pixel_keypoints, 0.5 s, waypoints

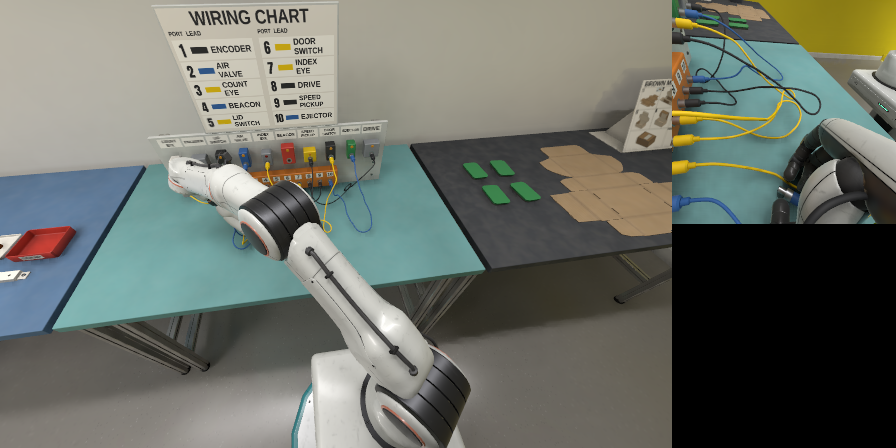R -245 -7 868, 4 31 95, 89 42 -18, 14, tips 24 42 154, 24 92 156, 9 61 106, -14 57 94, -30 56 85. Base. Head -8 49. Camera 1503, 0 -66 -75

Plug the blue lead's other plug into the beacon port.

R418477499426493499434499499t501500500i499500500m500500500r500501499l500500500 B500500500 E501500
